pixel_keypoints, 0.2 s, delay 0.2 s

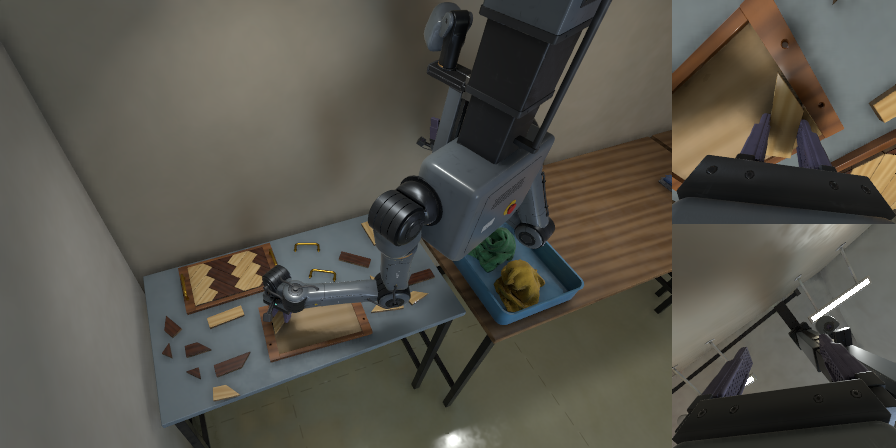R 343 -347 1319, -18 -68 -71, -69 60 -40, 94. L -182 303 1405, -3 66 75, -89 -36 28, 38. Camera 1305, 4 -66 -75

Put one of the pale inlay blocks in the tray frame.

L442606500439630499450639501
